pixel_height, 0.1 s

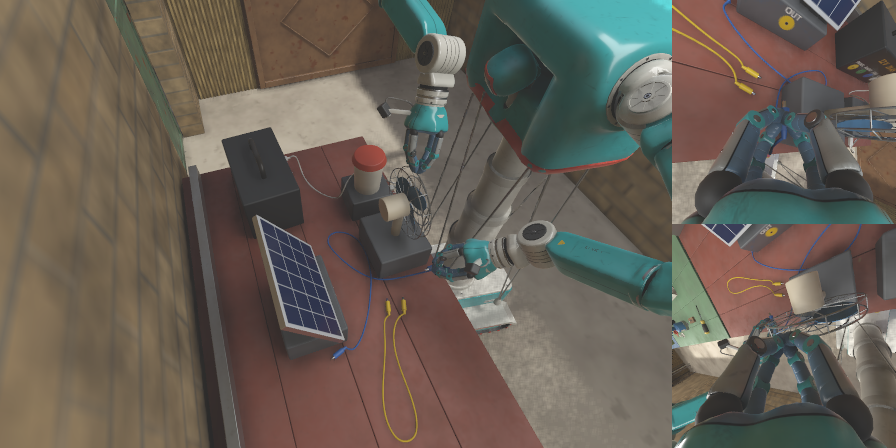R 166 546 552, -11 88 -47, 73 39 56, 0, tips 0 -4 123, 6 0 123, 0 4 123, -6 0 124. L 219 714 408, -75 64 15, -64 -76 10, 1, tips 0 2 120, 6 0 123, 0 -12 122, -13 0 121. Base. Camera 848, -1 80 60, 100 1 0

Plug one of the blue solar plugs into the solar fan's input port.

R416166303t500530474i461500459m500461459r540500458 L440250118501505503499t500484488i471500475m499527480r527501481 B500500500
